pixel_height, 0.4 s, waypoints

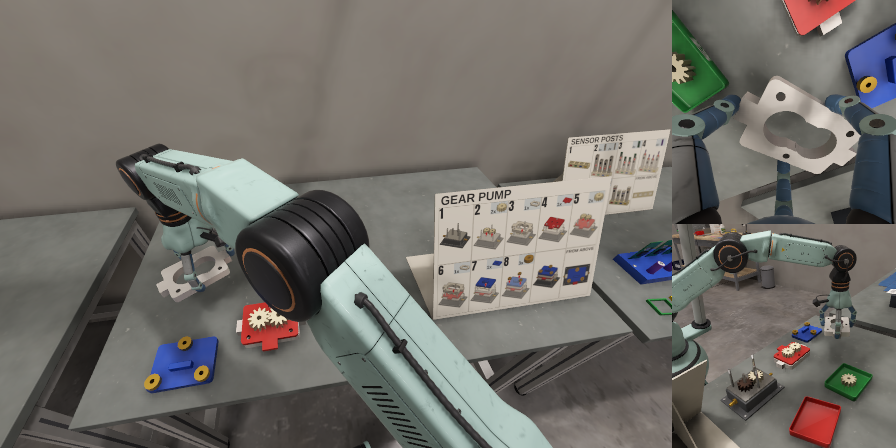R -303 507 382, 1 100 -1, -78 0 -63, 103, tips 0 -60 147, 52 29 147, -51 29 147. Base. Camera 619, 0 70 71, 100 0 0

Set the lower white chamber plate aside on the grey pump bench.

R214283028500499501485t500509500i483494500m516494500
